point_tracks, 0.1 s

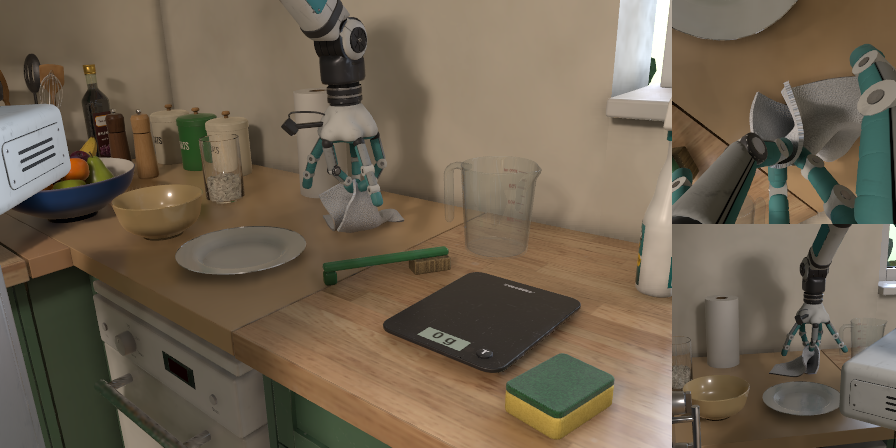R 28 -65 1095, 8 93 35, 76 -28 59, 6, tips 0 1 143, 90 -29 145, 3 13 149, -15 11 139, -100 -33 140. Camera 390, -5 -94 -32
0: (345.5, 119.1, 1.053)
1: (345.1, 188.0, 1.087)
2: (356.0, 184.4, 1.103)
3: (0.000, 0.001, 0.143)
4: (0.090, -0.029, 0.145)
5: (0.003, 0.013, 0.149)
6: (-0.015, 0.011, 0.139)
7: (-0.100, -0.033, 0.140)

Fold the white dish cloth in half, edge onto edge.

0: (349.8, 119.8, 1.046)
1: (345.8, 190.3, 1.075)
2: (363.2, 184.5, 1.099)
3: (0.000, 0.026, 0.120)
5: (-0.014, -0.020, 0.121)
6: (-0.004, 0.005, 0.133)
7: (-0.100, -0.032, 0.140)
